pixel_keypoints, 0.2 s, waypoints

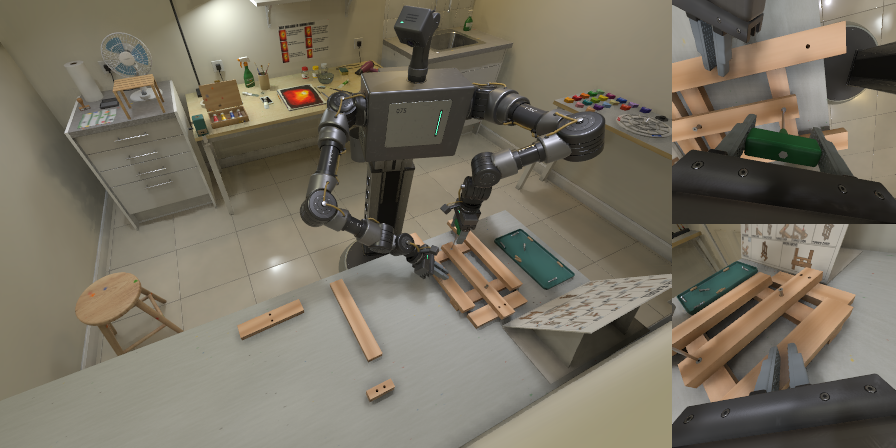R 389 180 1087, 81 53 25, -25 70 -66, 12. L 445 30 1113, 0 69 73, 4 -73 69, 75. Base. Camera 975, -2 -69 -73

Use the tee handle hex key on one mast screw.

R582550503606568508606582501 L630476500612501494628523505 B500500500
